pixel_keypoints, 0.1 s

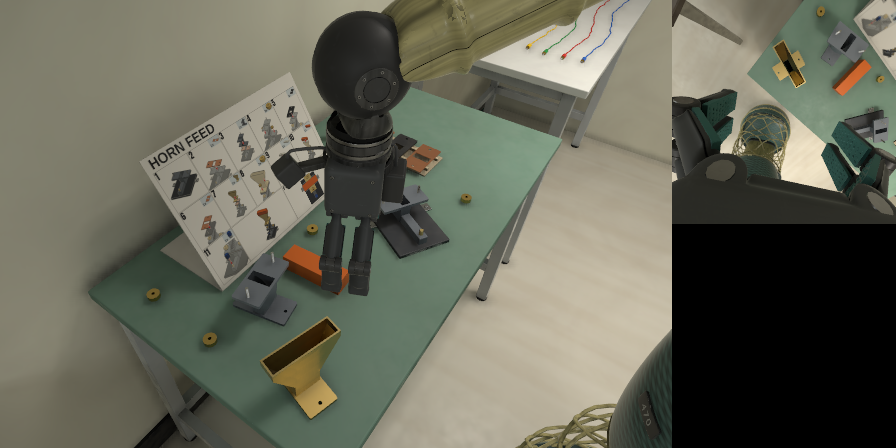R 20 30 564, -1 71 70, 17 -69 70, 112. Base. Camera 781, 1 -71 -70

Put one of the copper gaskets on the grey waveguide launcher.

R522412530511591527523474524 B500500500
